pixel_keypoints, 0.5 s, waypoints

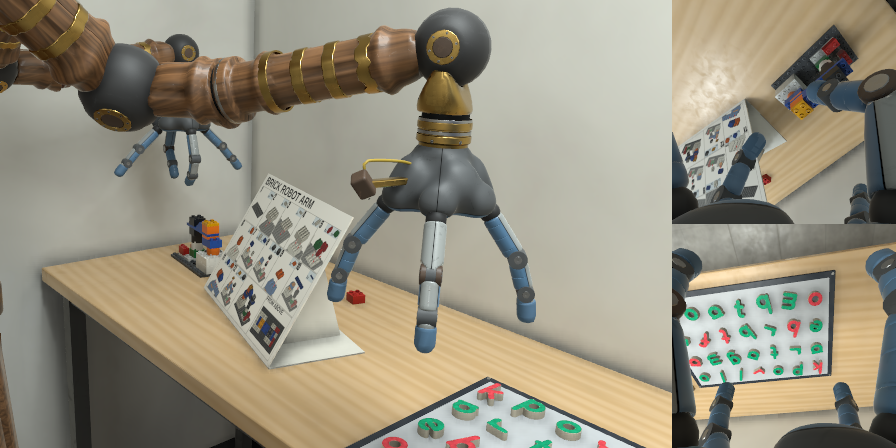R 109 87 773, -5 97 25, 17 -24 96, 195, tips 0 -110 179, 109 0 179, 0 109 179, -109 0 179. L -366 -116 1574, -5 97 25, -57 -23 79, 70, tips 0 45 177, 146 0 158, 0 -45 178, -145 0 158. Base. Camera 540, 5 -97 -25

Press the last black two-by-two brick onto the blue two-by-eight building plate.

done
